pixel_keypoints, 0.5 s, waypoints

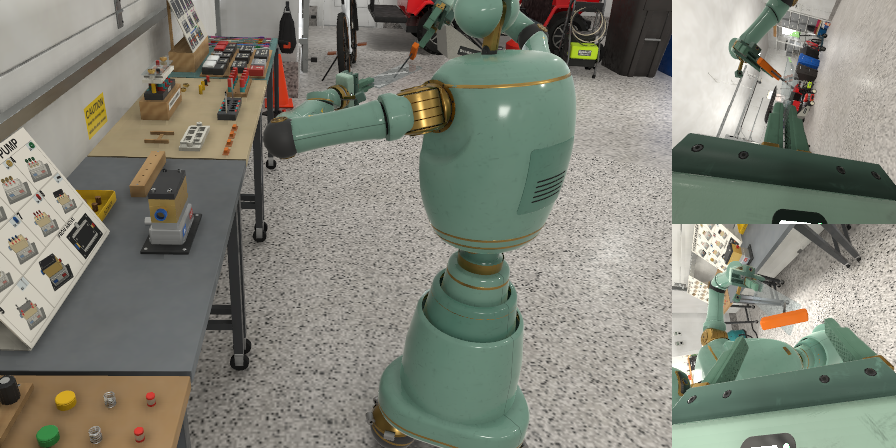R 278 -592 1782, -56 81 -17, -1 20 98, 101. L 98 -413 1669, 68 -44 59, 4 82 56, 5. Base. Camera 1567, 4 -87 -49

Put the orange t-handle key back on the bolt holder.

R607175500 L505307500532293498532285501 B503501509
